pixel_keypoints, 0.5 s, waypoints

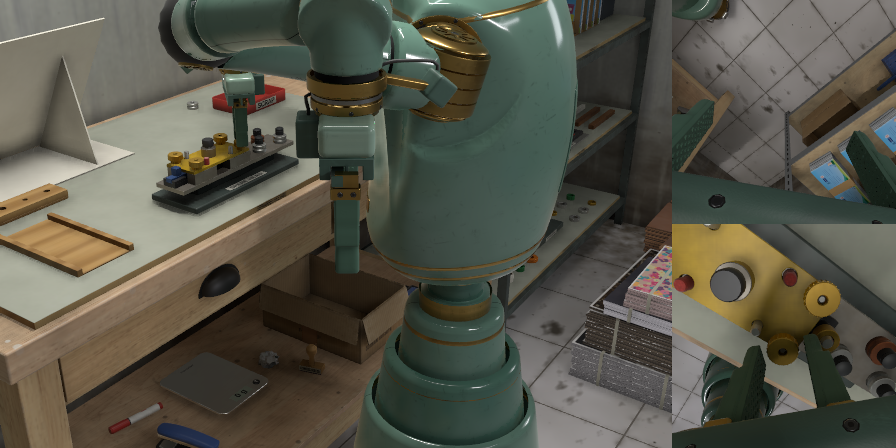R -170 -158 1561, 1 90 43, -20 -42 88, 33. L 11 5 824, 1 90 43, -1 43 -90, 110. Base. Camera 638, -1 -90 -43

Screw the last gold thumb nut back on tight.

R401269500411370509398365491 L510325500 B500500500
